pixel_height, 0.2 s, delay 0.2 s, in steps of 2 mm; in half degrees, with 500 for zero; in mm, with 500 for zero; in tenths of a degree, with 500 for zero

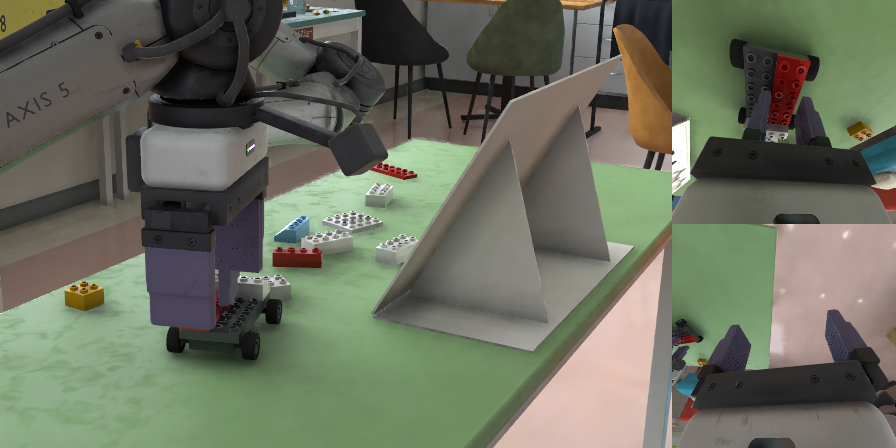R -77 229 633, 0 100 0, -20 0 -98, 94. L -130 391 1045, 0 100 -1, -98 0 18, 33. Base. Camera 1151, 0 29 96, 100 -2 0

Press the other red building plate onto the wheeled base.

R210277461 L234254390501493500511 B500500500
